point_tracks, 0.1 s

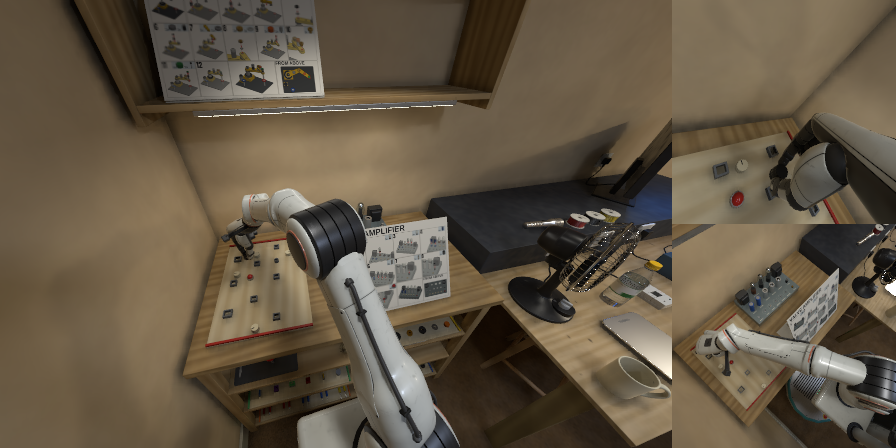R -357 114 891, -1 79 61, -77 -39 50, 10, tips 21 45 176, 22 87 179, 10 64 90, -15 60 80, -31 59 72. Base. Camera 1545, 0 -79 -61
0: (237.5, 228.2, 0.818)
1: (247.4, 253.4, 0.883)
2: (243.1, 250.1, 0.898)
3: (0.021, 0.045, 0.176)
4: (0.022, 0.087, 0.179)
5: (0.010, 0.064, 0.090)
6: (-0.015, 0.060, 0.080)
7: (-0.031, 0.059, 0.072)
base: (0.000, 0.000, 0.000)

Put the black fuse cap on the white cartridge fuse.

0: (245.6, 224.2, 0.812)
1: (254.0, 249.5, 0.880)
2: (251.6, 247.0, 0.891)
3: (0.023, 0.057, 0.174)
4: (0.024, 0.074, 0.175)
6: (-0.015, 0.060, 0.079)
7: (-0.031, 0.059, 0.073)
